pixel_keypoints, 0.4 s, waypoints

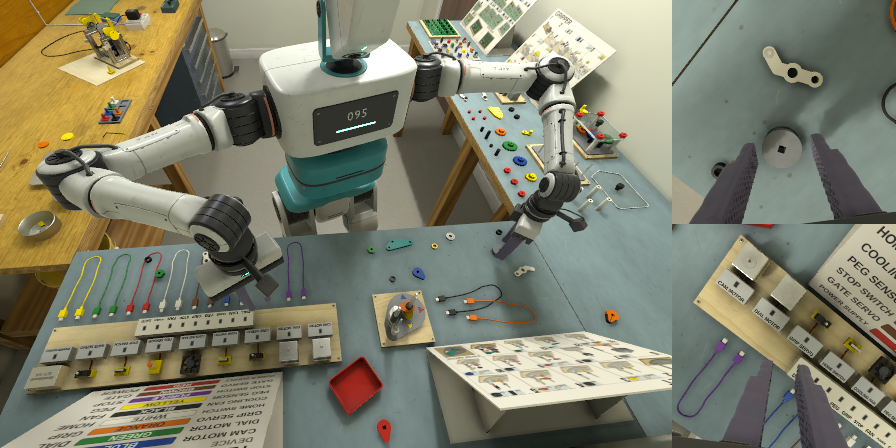R -158 151 609, -2 59 81, -81 46 -36, 24. L 494 69 885, -2 59 81, -57 66 -49, 55. Base. Camera 782, 2 -59 -81

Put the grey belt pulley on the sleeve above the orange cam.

R408569500431601500412619500 L687498504661547503669520503 B499500500
